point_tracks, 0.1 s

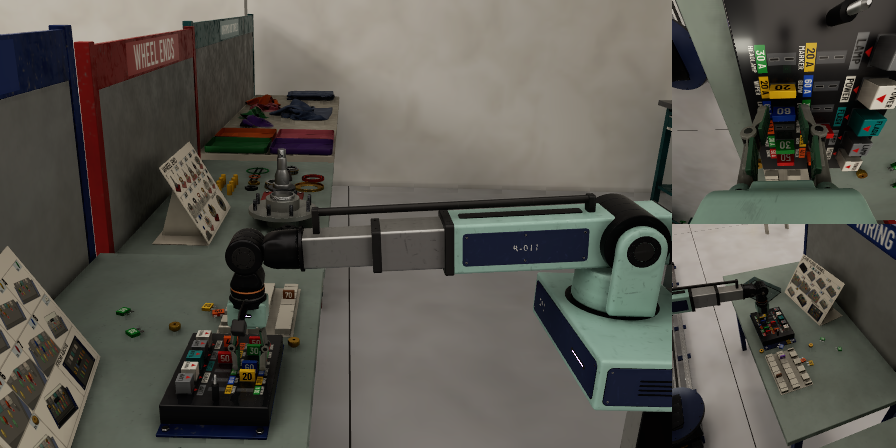R -167 265 1256, -2 95 32, -100 -2 0, 38. Base. Camera 1578, 2 -95 -32
0: (247.2, 303.7, 1.218)
1: (263.6, 360.2, 1.256)
2: (233.7, 359.5, 1.257)
base: (0.000, 0.000, 0.000)

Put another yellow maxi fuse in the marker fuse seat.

0: (245.4, 284.9, 1.219)
1: (260.5, 343.3, 1.253)
2: (231.8, 339.7, 1.262)
